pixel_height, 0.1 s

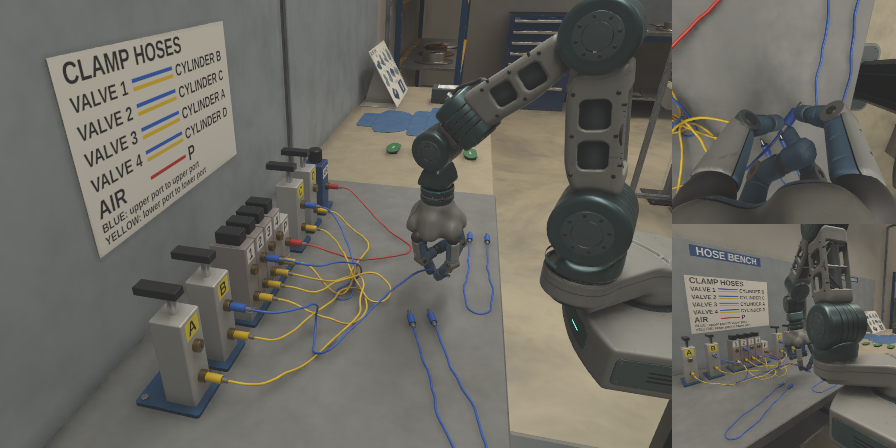R 193 533 818, 8 100 5, 50 0 -86, 3, tips 0 -13 158, 31 0 159, 0 9 157, 23 0 99. Base. Camera 606, 0 46 89, 100 1 0

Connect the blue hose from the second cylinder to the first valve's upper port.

R435266090501517505497t500509496i498500500m500488493r500500500 B500500500
